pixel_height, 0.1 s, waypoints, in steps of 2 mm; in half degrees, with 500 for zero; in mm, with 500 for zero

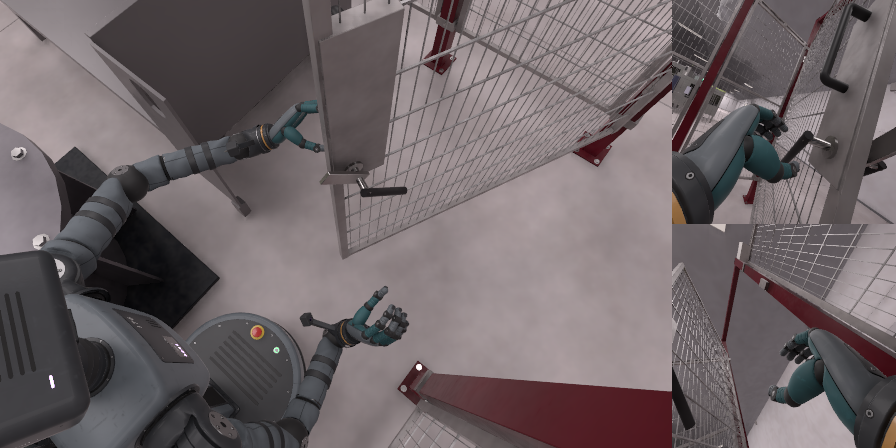R 67 821 128, 57 -50 65, 19 -69 -70, 52, tips 15 13 124, 21 80 126, 4 80 125, -12 81 122, -27 83 109. L -50 720 476, 92 8 -37, -34 64 -69, 52, tips 15 -14 124, 21 -80 126, 4 -80 125, -12 -81 122, -27 -83 109. Camera 1576, -5 94 35, 100 5 0

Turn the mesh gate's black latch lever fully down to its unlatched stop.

R386301378500500500499t500501500i500500500r500501500l500499500 L329132428500500500501t500500500i500500500r500499500
